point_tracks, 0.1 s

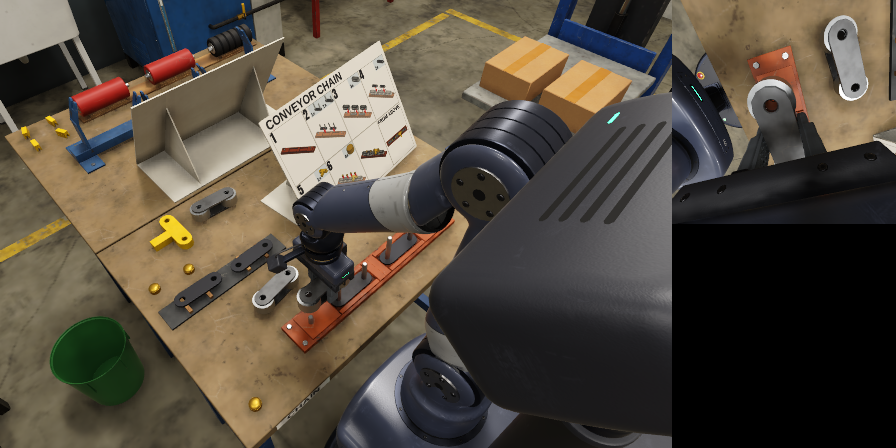R -23 123 881, 0 64 76, -70 -55 46, 35. Base. Camera 858, 0 -64 -77
0: (321.6, 249.8, 0.790)
1: (333.1, 296.6, 0.869)
2: (313.4, 278.9, 0.894)
base: (0.000, 0.000, 0.000)

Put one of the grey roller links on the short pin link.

0: (321.4, 249.0, 0.788)
1: (326.5, 290.2, 0.875)
2: (319.4, 283.8, 0.885)
